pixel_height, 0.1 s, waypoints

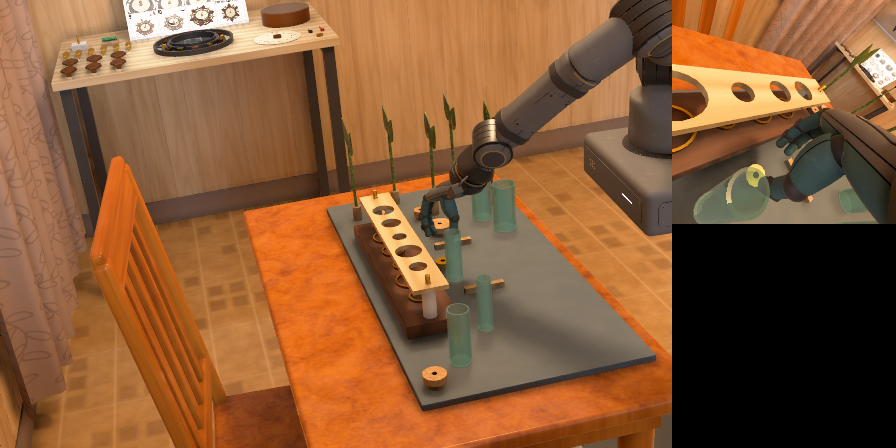R 101 765 1508, -7 100 -5, -63 0 77, 38, tips 13 14 104, 18 65 106, 3 65 105. Base. Camera 845, -5 43 90, 99 11 0

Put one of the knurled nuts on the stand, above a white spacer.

R440240065500498500501t500500500i500500500m500500500 B501501500
